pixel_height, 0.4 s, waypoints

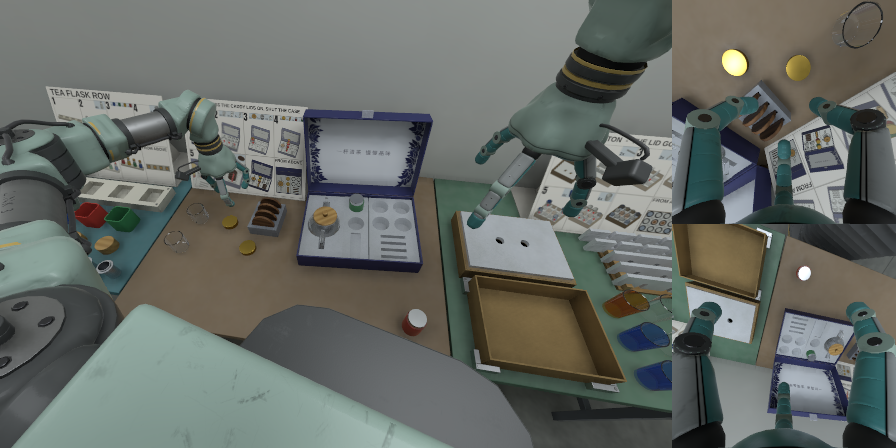R 253 279 271, 0 100 0, -93 0 37, 142, tips 0 -82 147, 71 41 147, -71 41 147. L -301 546 532, 1 100 0, -96 1 30, 66, tips 0 41 146, 35 -20 146, -36 -20 147. Base. Head 22 52. Camera 690, 0 80 61, 100 0 0

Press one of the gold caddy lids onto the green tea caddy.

R509191411500500500500 L219205087500500500500t500500500i500500500m500500500 B500500500 E501500
